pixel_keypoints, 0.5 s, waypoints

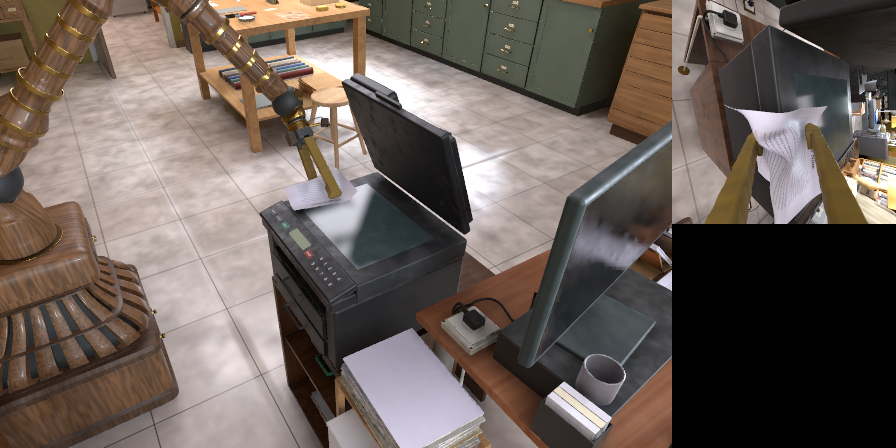R -24 -80 1414, 39 92 -9, 34 -23 -91, 86. Camera 1585, -3 -81 -59

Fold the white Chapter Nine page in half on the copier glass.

R477407500486467498497454503
